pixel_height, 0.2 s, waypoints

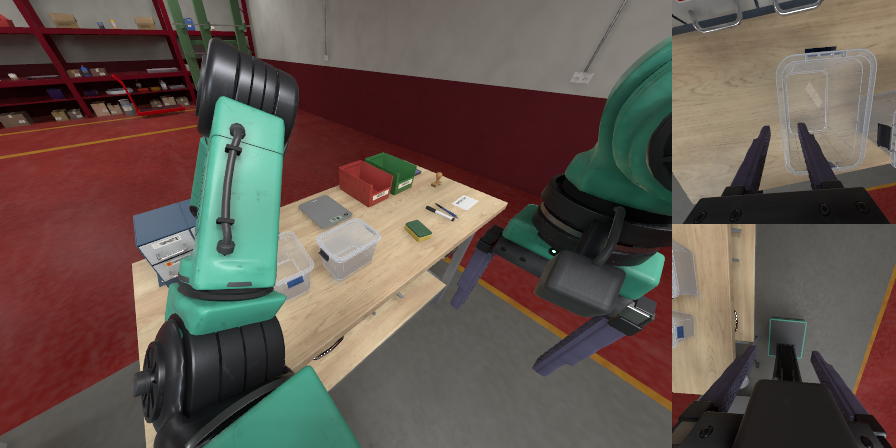R 182 249 125, 0 100 0, 61 0 -80, 80. L -218 486 440, 5 100 2, 86 -5 51, 39. Camera 621, 0 63 78, 100 0 0

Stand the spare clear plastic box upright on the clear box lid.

R498326372500500500500 L260263115501500500500
